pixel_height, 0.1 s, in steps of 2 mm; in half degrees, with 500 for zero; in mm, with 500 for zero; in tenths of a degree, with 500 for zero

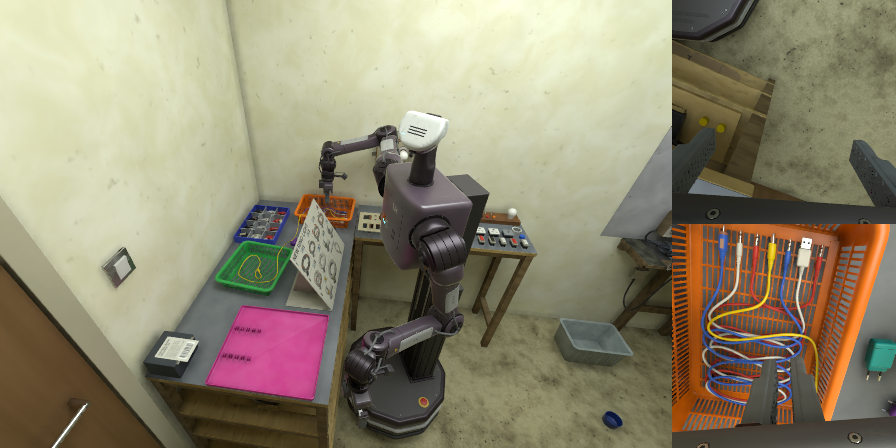R -46 874 1417, -5 100 0, 8 1 -100, 10. L 66 977 426, 0 100 0, 19 0 -98, 110. Base. Camera 1818, 0 59 81, 100 0 0

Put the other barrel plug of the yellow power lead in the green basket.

R335201459500517496500 L356402420 B500500500
